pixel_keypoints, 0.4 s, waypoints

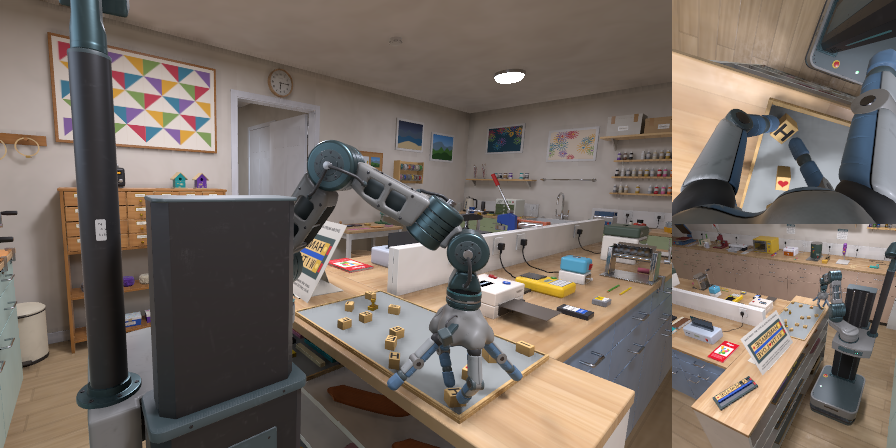R 226 305 626, -3 99 13, -17 -13 98, 26, tips 0 -22 158, 124 0 138, 0 23 157, -124 0 139. Base. Camera 417, 3 -99 -13

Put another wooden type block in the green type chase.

R623654501625756501612733501t500500500i500500500m500500500r500500500 B500500500
